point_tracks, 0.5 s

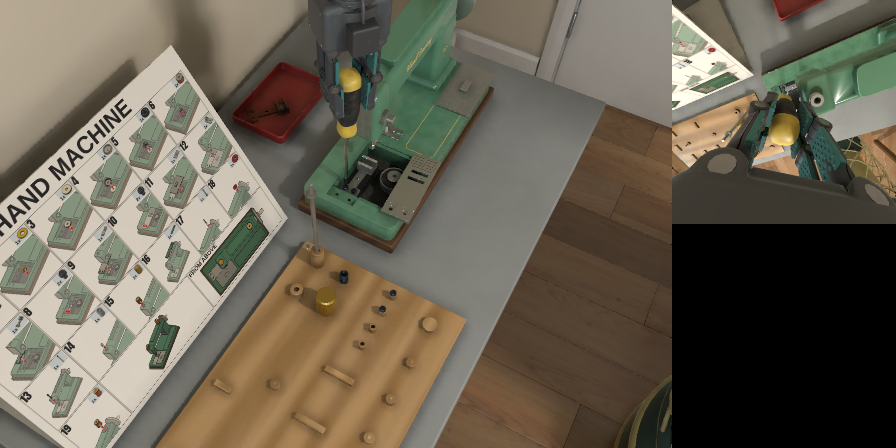R 14 -165 858, 0 58 81, 93 -29 21, 27. Base. Camera 840, -1 -57 -82
0: (348.5, 8.1, 0.760)
1: (328.8, 94.1, 0.853)
2: (364.5, 84.4, 0.863)
base: (0.000, 0.000, 0.000)

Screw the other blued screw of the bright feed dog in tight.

0: (346.5, 6.5, 0.755)
1: (341.7, 92.9, 0.849)
2: (349.6, 82.8, 0.859)
